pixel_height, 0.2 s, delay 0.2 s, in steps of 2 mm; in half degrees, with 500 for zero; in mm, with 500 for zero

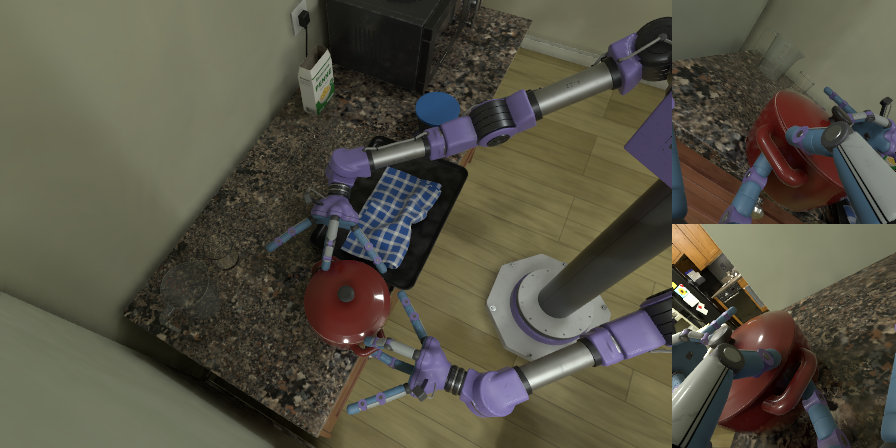R -93 1024 425, -19 24 -95, -14 95 26, 26, tips 0 -19 179, 146 0 157, 2 27 181, -146 0 158. L 17 1025 221, -90 14 42, -9 -98 15, 24, tips 0 16 179, 146 0 157, -1 -27 180, -146 0 158. Camera 2029, -6 88 47, 100 6 0

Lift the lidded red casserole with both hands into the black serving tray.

R325263508499500500484t500509500i500500500m498496498r500500500 L371344507500500500483t500492500i499500500m501504498r500500499
